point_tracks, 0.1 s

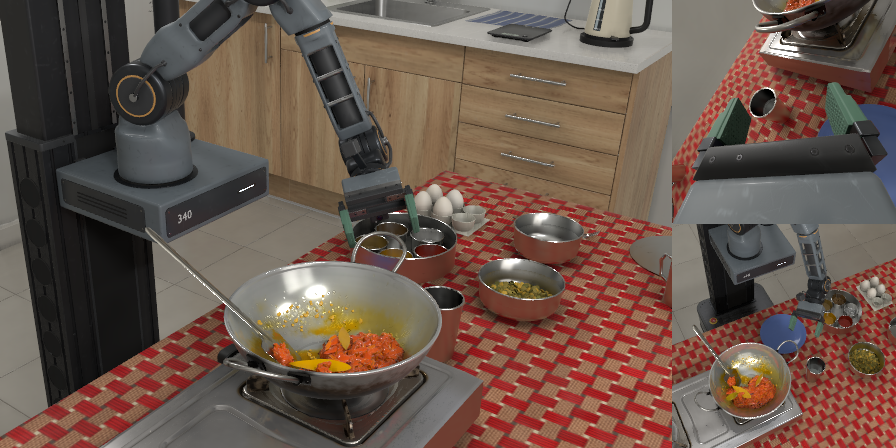R 74 6 1284, 14 73 -67, -97 23 6, 94. Camera 736, 3 -91 -42
0: (368.6, 175.4, 1.365)
1: (415.6, 218.3, 1.281)
2: (346.4, 235.0, 1.288)

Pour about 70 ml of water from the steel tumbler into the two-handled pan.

0: (374.6, 189.4, 1.378)
1: (428.5, 230.0, 1.302)
2: (360.8, 245.9, 1.289)
